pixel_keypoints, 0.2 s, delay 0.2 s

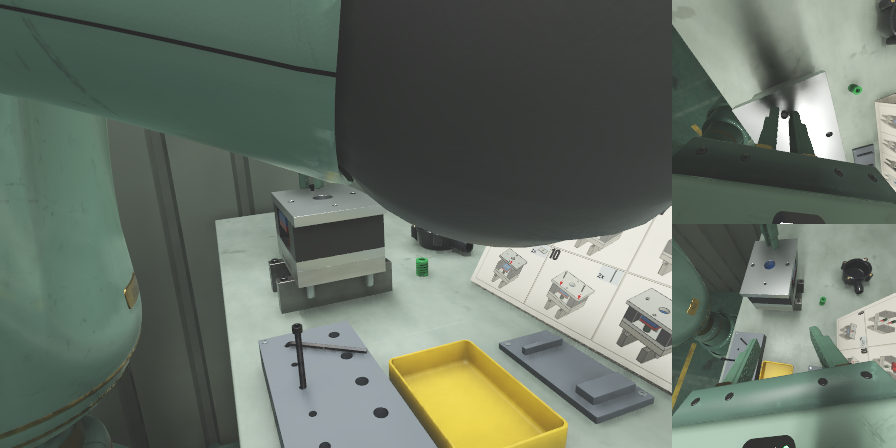R 131 -86 411, -36 55 76, 81 -22 55, 70. L -41 -73 680, 7 96 27, 95 2 -32, 15. Base. Camera 287, -7 -96 -27

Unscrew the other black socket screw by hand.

R717213500 L468324500480436487469432512 B500500500
